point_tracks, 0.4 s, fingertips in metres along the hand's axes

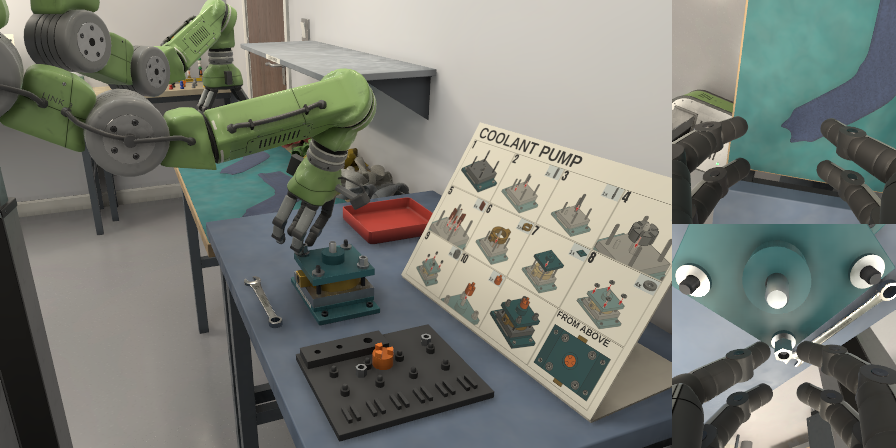R -66 23 960, -32 80 51, -44 35 -83, 19, tips 19 -17 146, 18 18 147, -18 18 146, -18 -17 146. L -276 -252 1446, 1 93 38, 86 -20 47, 55, tips 19 35 146, 18 -36 146, -18 -35 147, -18 35 146. Base. Camera 481, -1 -93 -38
0: (317.4, 176.6, 0.899)
1: (301.0, 232.7, 0.976)
2: (289.3, 241.3, 0.944)
3 thumb: (0.019, -0.017, 0.146)
4 index: (0.018, 0.018, 0.147)
5 middle: (-0.018, 0.018, 0.146)
6 ring: (-0.018, -0.017, 0.146)
10: (221.3, 74.3, 1.401)
11: (239.3, 121.3, 1.464)
12: (211.2, 124.9, 1.429)
13 thumb: (0.019, 0.035, 0.146)
14 index: (0.018, -0.036, 0.146)
15 middle: (-0.018, -0.035, 0.147)
16 ring: (-0.018, 0.035, 0.146)
base: (0.000, 0.000, 0.000)

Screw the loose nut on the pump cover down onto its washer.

0: (317.4, 171.1, 0.924)
1: (289.7, 235.6, 0.964)
2: (299.1, 244.0, 0.932)
4 index: (0.018, 0.017, 0.147)
5 middle: (-0.018, 0.017, 0.146)
10: (221.2, 74.3, 1.401)
11: (239.2, 121.3, 1.464)
12: (211.1, 124.9, 1.429)
